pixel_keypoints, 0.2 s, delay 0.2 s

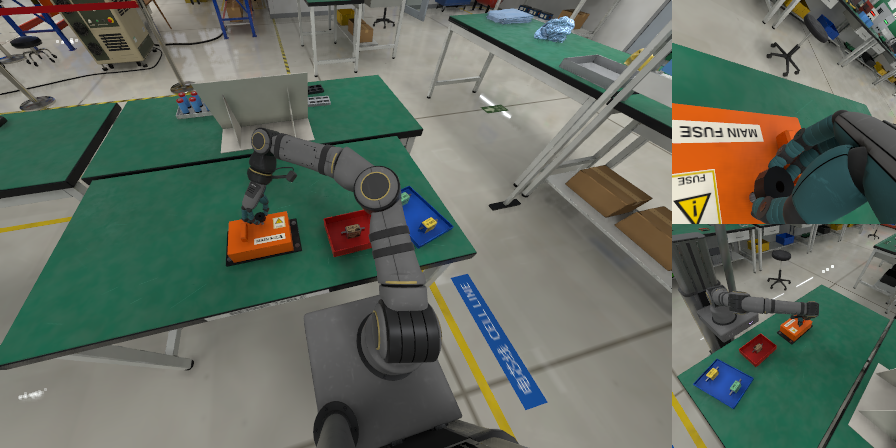R -224 -20 664, 0 58 81, -59 66 -47, 24, tips 13 20 105, 18 56 105, 3 57 105. Base. Head -14 54. Camera 622, 0 -58 -81

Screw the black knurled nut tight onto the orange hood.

R412451517428487509421496520t502525491i499485495m501491497 B500500500 E500500
